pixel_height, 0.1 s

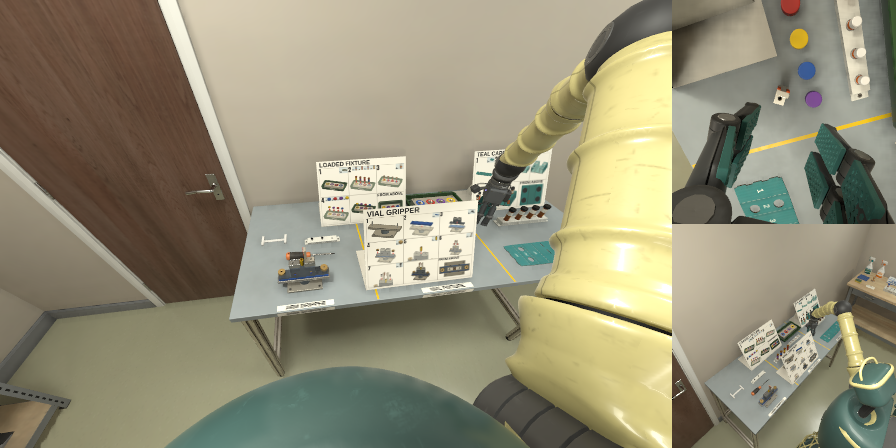R 586 595 685, 1 100 0, 43 0 90, 56. Camera 749, 0 68 73, 100 0 0

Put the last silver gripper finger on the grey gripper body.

R477219131501500500500
